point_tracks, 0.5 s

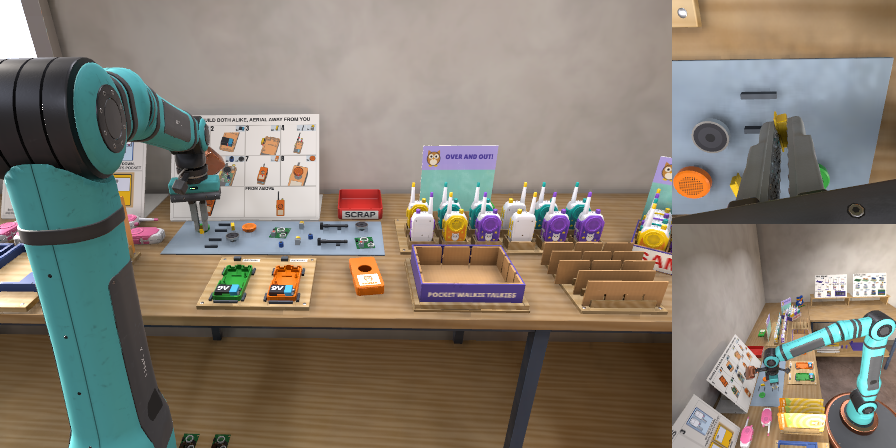R -331 3 1084, 1 90 44, -98 8 -15, 8. Base. Camera 523, -2 -90 -43
0: (193.0, 178.1, 1.032)
1: (206.1, 223.7, 1.086)
2: (194.4, 224.7, 1.082)
base: (0.000, 0.000, 0.000)

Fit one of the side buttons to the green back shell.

0: (202.8, 191.2, 0.916)
1: (215.0, 242.0, 0.968)
2: (205.8, 242.3, 0.968)
